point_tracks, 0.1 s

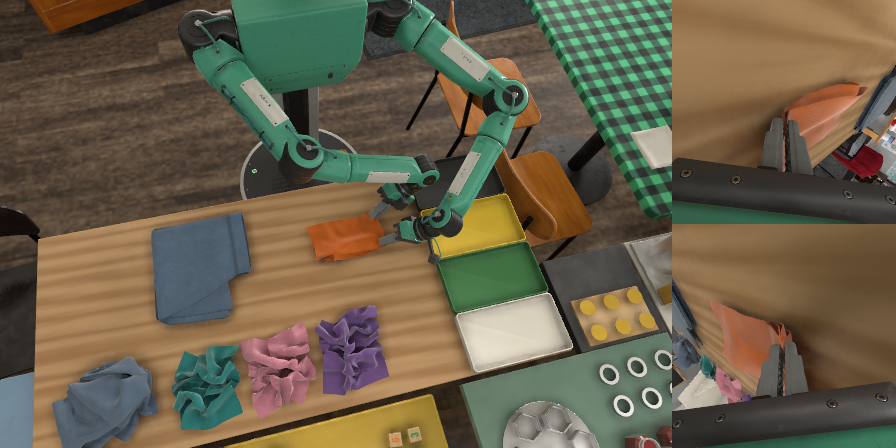R 117 -29 1403, -64 59 49, 68 13 73, 4. L 146 52 1372, -74 28 61, -66 -14 -74, 4. Base. Camera 1293, 3 -41 -91
0: (400.9, 188.8, 1.344)
1: (370.8, 212.9, 1.394)
2: (375.5, 214.0, 1.411)
10: (417.5, 229.4, 1.299)
11: (381.2, 239.8, 1.363)
12: (385.9, 240.7, 1.381)
base: (0.000, 0.000, 0.000)

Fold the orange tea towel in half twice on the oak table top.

0: (400.6, 188.8, 1.344)
1: (369.0, 212.6, 1.389)
2: (376.6, 214.4, 1.416)
10: (417.9, 229.9, 1.298)
11: (380.2, 240.0, 1.357)
12: (387.6, 241.5, 1.385)
